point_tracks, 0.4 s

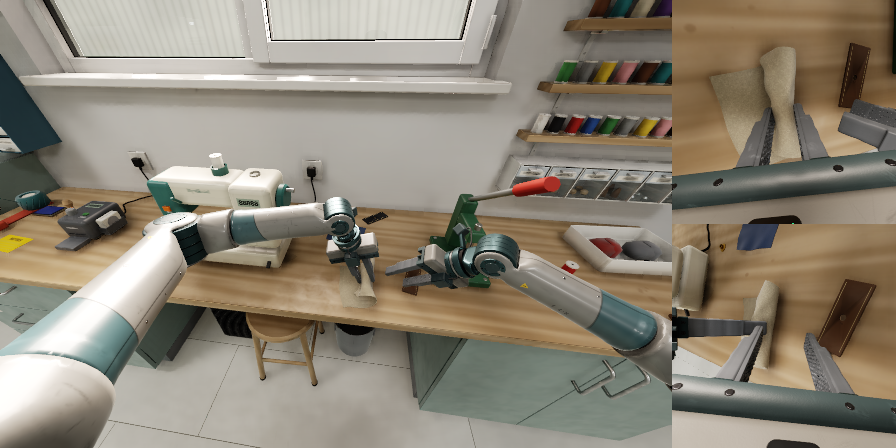R 178 150 665, -54 34 77, 78 53 32, 59. L 89 160 701, 33 68 65, 94 -19 -27, 28. Base. Camera 587, 0 -80 -61
0: (434.3, 267.9, 0.573)
1: (387.7, 269.2, 0.653)
2: (407.2, 282.1, 0.678)
10: (353.6, 252.4, 0.623)
11: (372.5, 275.4, 0.695)
12: (356.7, 277.4, 0.708)
base: (0.000, 0.000, 0.000)

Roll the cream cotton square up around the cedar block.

0: (412.0, 245.9, 0.637)
1: (369.2, 254.5, 0.693)
2: (385.6, 268.1, 0.721)
10: (332.8, 255.3, 0.638)
11: (367.2, 270.6, 0.685)
12: (355.7, 276.7, 0.707)
